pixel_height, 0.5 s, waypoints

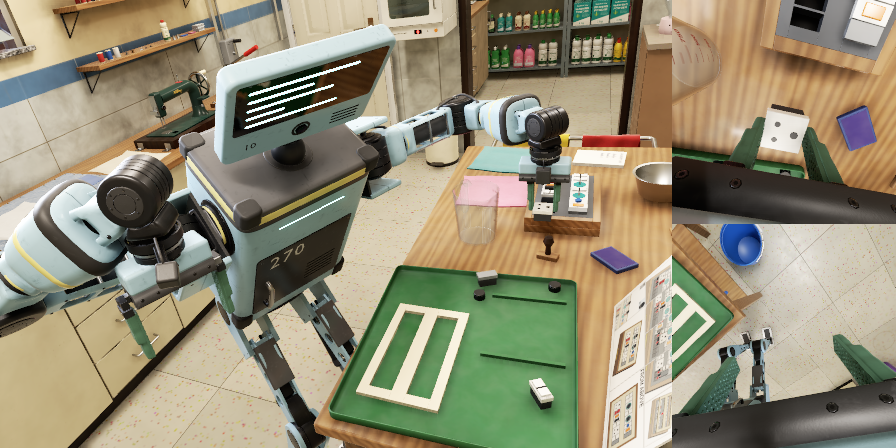R -275 420 540, 0 100 0, -78 0 -63, 110. L 413 629 1096, 0 100 -1, 91 0 -42, 44. Base. Camera 757, -8 48 88, 99 16 0

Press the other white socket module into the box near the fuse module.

L549182109501499500490 B500500500
